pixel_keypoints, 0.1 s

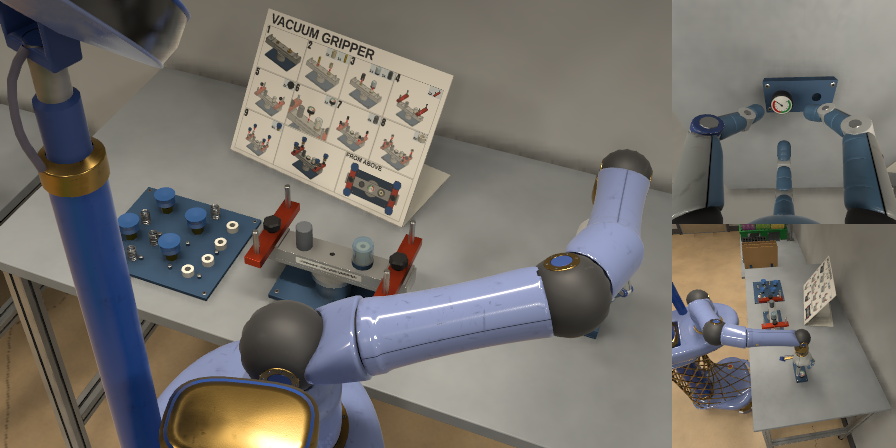R 419 97 1435, 3 66 75, -59 -59 55, 52, tips 0 -34 147, 29 17 147, -29 17 147. Base. Camera 1145, 1 -73 -68

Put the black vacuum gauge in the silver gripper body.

R766529509767618510736580508t500501500i500499500m500500500
